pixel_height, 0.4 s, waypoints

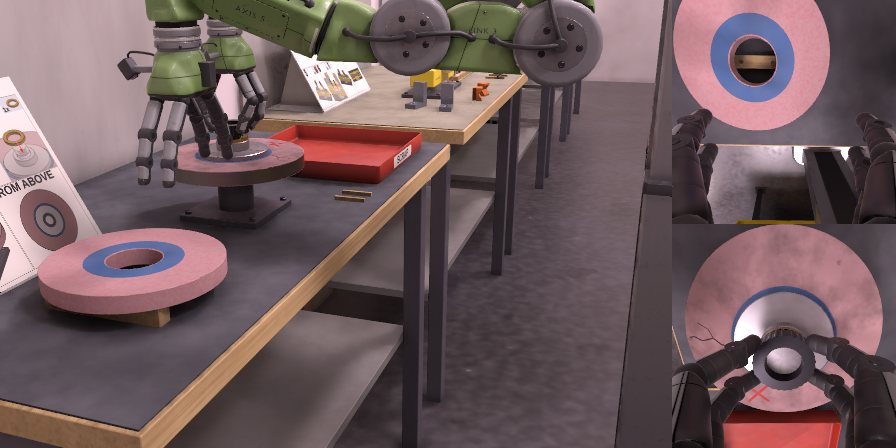R -189 273 1345, 0 100 0, -94 0 35, 39, tips 19 -28 146, 18 28 146, -18 29 146, -18 -29 146. L -204 258 1016, 0 100 0, 37 0 93, 126, tips 18 74 147, 18 -74 147, -18 -74 147, -18 74 147. Base. Camera 439, -1 33 95, 100 2 0

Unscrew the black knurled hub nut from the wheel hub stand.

R230121168500487500485t499519494i500474491m500472490r500528491 L187161181 B500500500
